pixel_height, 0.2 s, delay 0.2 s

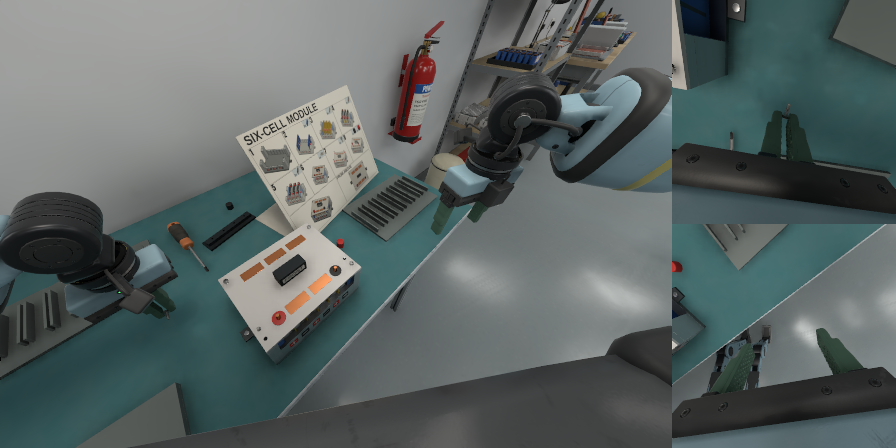R 236 317 304, 0 100 0, 94 0 35, 80. L -313 399 165, 0 100 0, -74 0 -68, 8. Base. Head -9 47. Camera 478, 0 73 68, 100 0 0

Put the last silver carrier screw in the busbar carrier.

R455220160500500500500 L158304091499500500492 B500500500
